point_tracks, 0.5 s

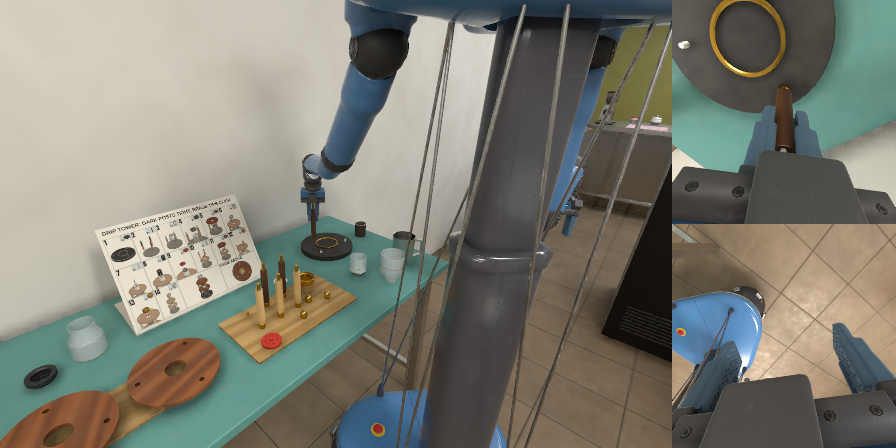R 720 28 1149, -1 91 41, 100 -2 8, 94. L -92 -26 1402, -1 91 41, -100 0 -3, 19. Base. Camera 662, 1 -91 -41
0: (560.5, 197.6, 1.100)
1: (534.2, 231.9, 1.145)
2: (566.5, 231.0, 1.154)
10: (311.9, 188.5, 1.352)
11: (307.6, 216.5, 1.401)
12: (317.1, 216.5, 1.402)
base: (0.000, 0.000, 0.000)

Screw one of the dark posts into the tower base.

0: (560.4, 197.6, 1.100)
1: (534.2, 231.9, 1.145)
2: (566.5, 231.0, 1.154)
10: (311.8, 188.5, 1.353)
11: (311.2, 215.8, 1.410)
12: (313.5, 217.4, 1.394)
